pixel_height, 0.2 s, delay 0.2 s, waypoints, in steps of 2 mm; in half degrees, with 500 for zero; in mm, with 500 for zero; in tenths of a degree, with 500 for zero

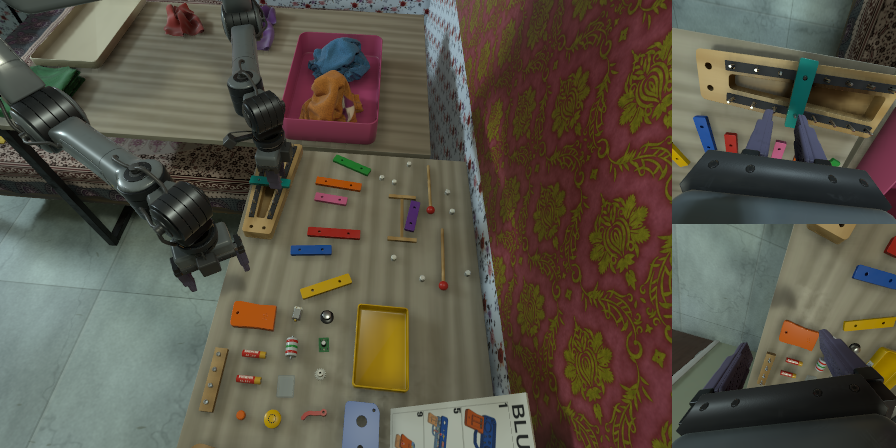R -231 673 329, 0 100 0, 91 0 41, 94. L -150 737 622, 0 100 0, 13 0 99, 32. Base. Camera 1618, 0 84 55, 100 0 0

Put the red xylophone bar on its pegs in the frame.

R217272473 L299195435500502500500 B501500500
